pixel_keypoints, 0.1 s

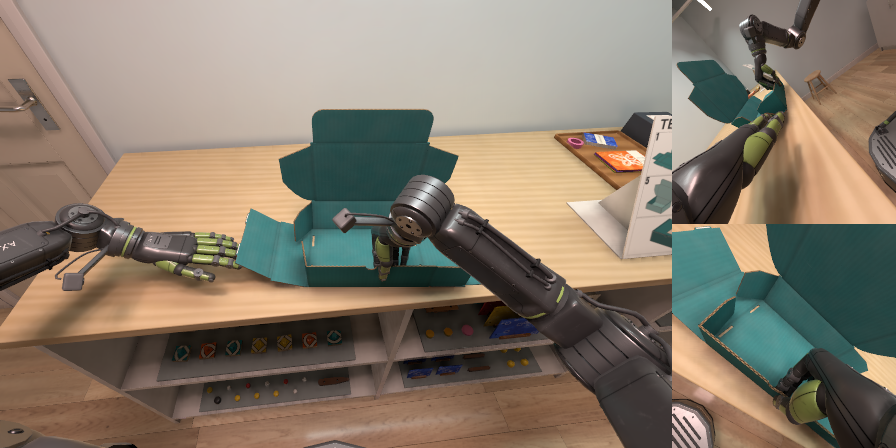R 90 92 578, 1 86 51, -10 -51 85, 0, tips 15 38 124, 21 51 126, 5 51 125, -12 48 120, -27 48 109. L -275 116 611, 30 67 69, -95 29 13, 29, tips 55 -103 75, 27 -143 97, 4 -151 104, -18 -145 97, -39 -122 85. Base. Head 12 46. Camera 1382, 0 -70 -72

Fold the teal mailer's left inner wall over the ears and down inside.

R549491508546575505543565505t502533483i498479490m500497499r501498499l500500500 L328522485357582488380571486t500500500i500499500m501497497r500500500l500500500 B500500500 E500500
